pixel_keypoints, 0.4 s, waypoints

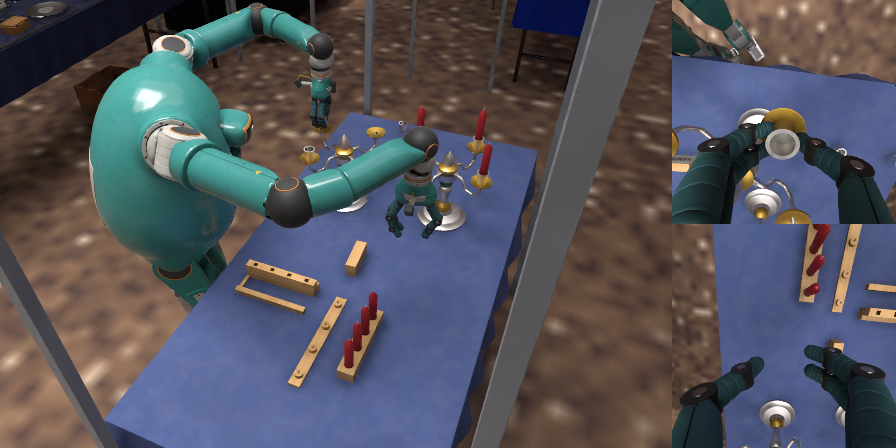R 175 15 1301, 2 75 66, -97 -16 21, 43, tips 0 -31 145, 12 30 147, -12 30 146. L -39 -312 1720, 1 75 66, 33 -62 71, 19, tips 0 19 145, 12 -19 147, -12 -16 146. Base. Camera 1883, -2 -75 -66

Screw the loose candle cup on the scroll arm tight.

R579446500590511500560505501t500500500i500501500m500500500 L485291499490343493483345506t500469484i500526489m500522490 B500500500
